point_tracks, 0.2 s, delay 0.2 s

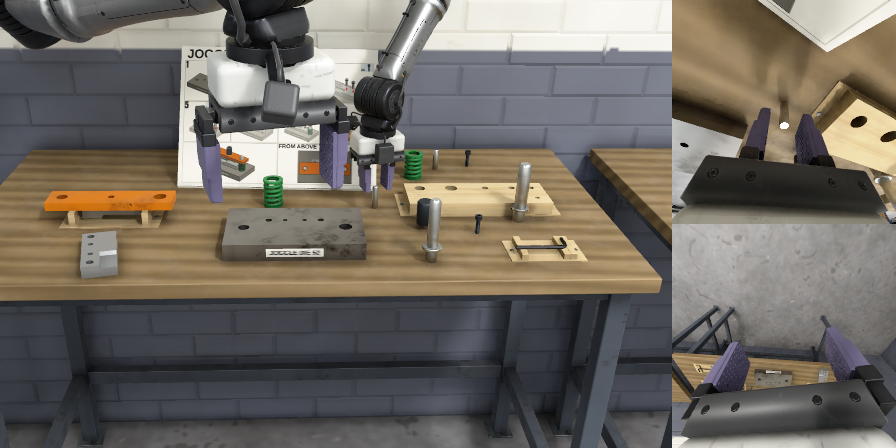R -54 -42 642, -2 90 44, -95 13 -30, 94. L 79 -82 1480, -1 90 44, 95 -13 30, 34. Base. Camera 636, 2 -90 -44
0: (268.8, 33.1, 0.589)
1: (334.7, 166.6, 0.659)
2: (206.1, 181.3, 0.625)
10: (377.0, 123.8, 1.426)
11: (387.2, 180.0, 1.488)
12: (361.9, 183.1, 1.472)
base: (0.000, 0.000, 0.000)

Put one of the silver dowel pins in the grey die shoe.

10: (376.8, 131.6, 1.433)
11: (386.9, 187.2, 1.494)
12: (361.8, 190.4, 1.478)
